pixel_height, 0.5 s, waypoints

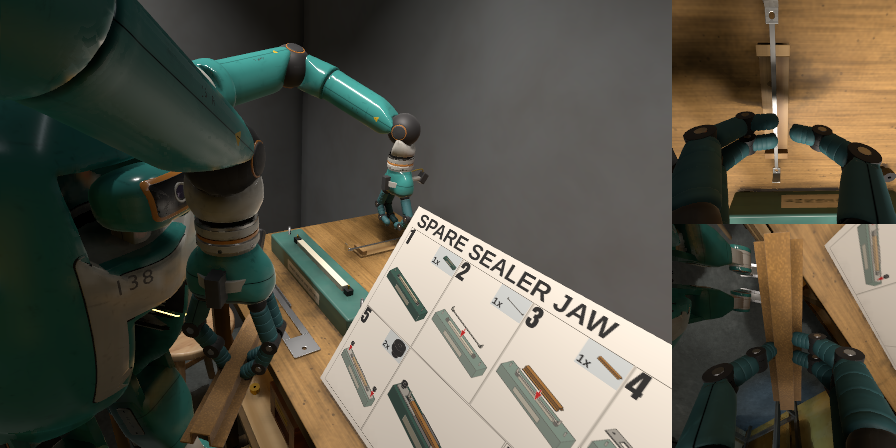R -95 339 359, 0 100 0, 99 0 -14, 13, tips 0 -15 145, 12 14 145, -12 14 145. L 161 423 909, 1 100 -1, 44 -1 -90, 10, tips 0 14 130, 12 -13 130, -12 -13 131. Base. Camera 486, 2 42 91, 100 -5 0

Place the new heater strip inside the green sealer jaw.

R236357147500500500487t500536476i500475488m500475488 L389226057500495501499t500500500i500501500m500501500 B500500500
